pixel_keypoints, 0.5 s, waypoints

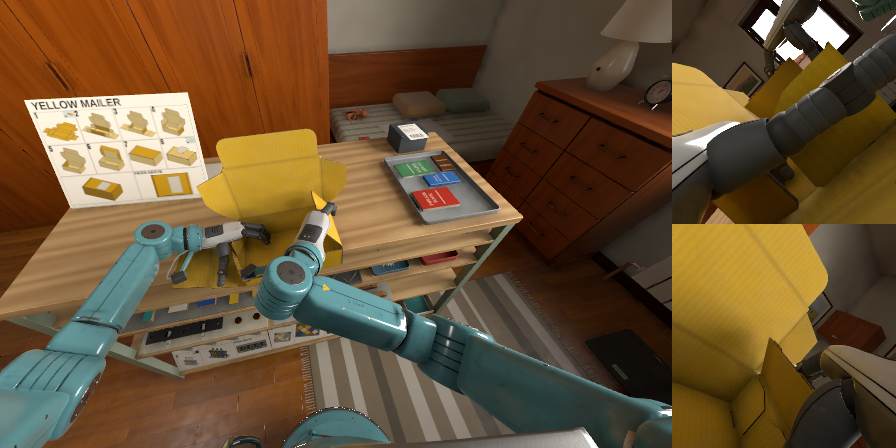R -32 27 542, 16 20 97, 26 -95 16, 96, tips 15 -12 122, 21 107 124, 4 106 125. L -209 59 636, 52 38 76, -77 60 23, 59, tips 122 0 32, 20 -72 126, 6 -75 127. Base. Head -4 48. Camera 1333, 0 -67 -74

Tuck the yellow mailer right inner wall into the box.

R468495556473557518477489556t504504501i500501500m500501500 L386514522416548514432529522t500500500i500501500m500508500 B500500500
